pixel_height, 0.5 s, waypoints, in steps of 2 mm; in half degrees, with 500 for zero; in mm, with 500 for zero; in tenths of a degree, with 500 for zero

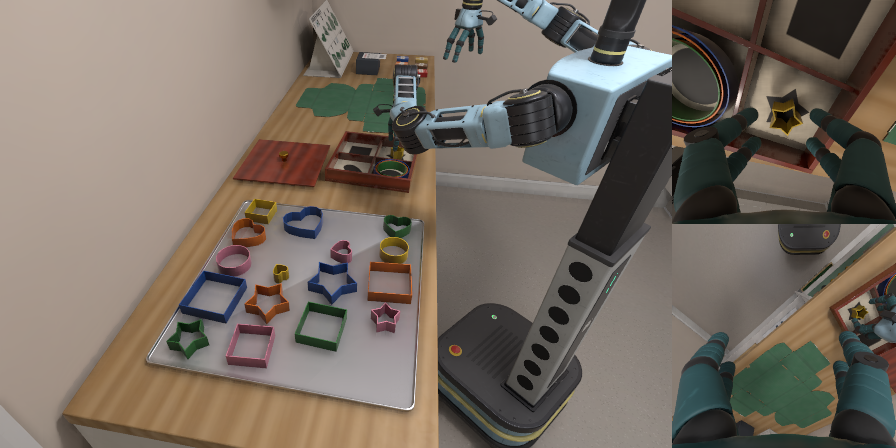R 415 428 1422, 0 100 0, -78 0 -63, 112, tips 19 -66 131, 19 66 131, -19 66 131, -19 -66 131. L 205 669 1270, 0 100 1, -10 -1 99, 53, tips 18 34 131, 19 -35 131, -19 -34 131, -19 34 131. Base. Camera 1589, 0 63 78, 100 0 0

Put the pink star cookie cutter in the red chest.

R462052580 L378165467499504500501t500501500i500499500m500500500r500500500 B500500500
